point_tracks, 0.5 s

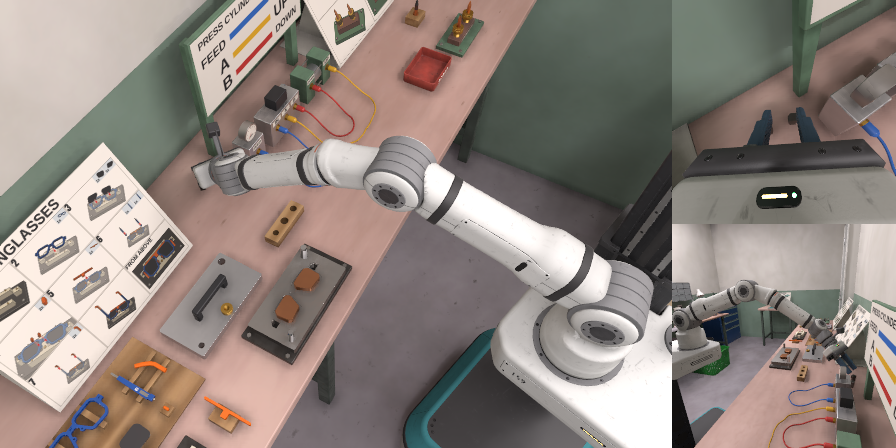R -282 -137 1416, -39 -18 90, 86 -42 29, 34. Base. Camera 1177, 0 -55 -83
0: (222.3, 167.9, 1.307)
1: (199.1, 167.3, 1.408)
2: (221.2, 157.8, 1.423)
base: (0.000, 0.000, 0.000)

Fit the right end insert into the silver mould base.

0: (212.0, 167.8, 1.308)
1: (200.2, 165.4, 1.419)
2: (224.0, 160.6, 1.428)
